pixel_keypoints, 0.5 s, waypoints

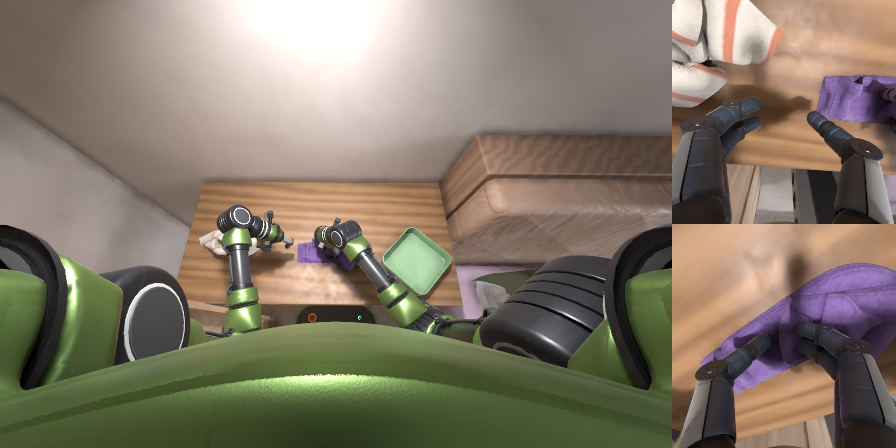R -33 94 933, 0 41 91, 90 40 -18, 29, tips 0 -24 145, 12 22 146, -12 23 147. L -215 80 875, 0 40 92, 100 0 0, 51, tips 0 35 146, 12 -34 146, -12 -33 146. Base. Head 0 66. Camera 1696, 0 -41 -91

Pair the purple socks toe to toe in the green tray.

R490519499490533497494537502t500526490i500479493m500479493 L433513500t500500500i500500500m500500500 E500500
